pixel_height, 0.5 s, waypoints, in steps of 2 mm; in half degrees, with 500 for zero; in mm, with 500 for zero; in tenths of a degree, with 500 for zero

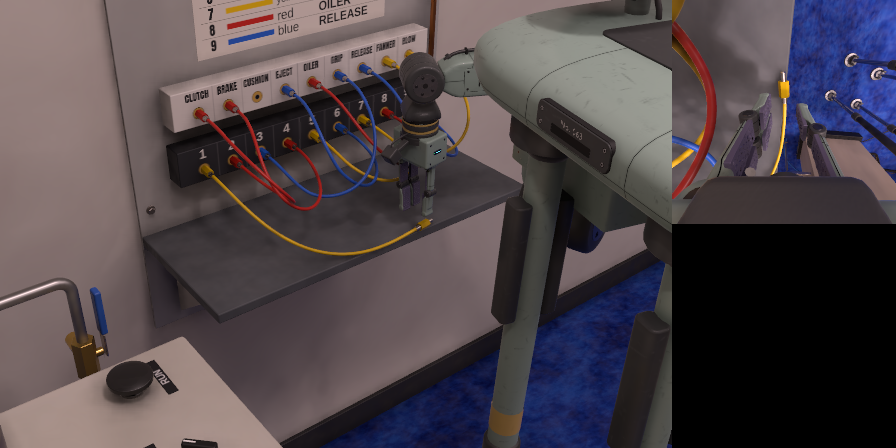R 146 774 1319, 3 100 2, 66 0 -75, 31. Base. Camera 1637, 0 53 85, 100 1 0

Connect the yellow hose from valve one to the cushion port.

R418214418500495500489 B500500500
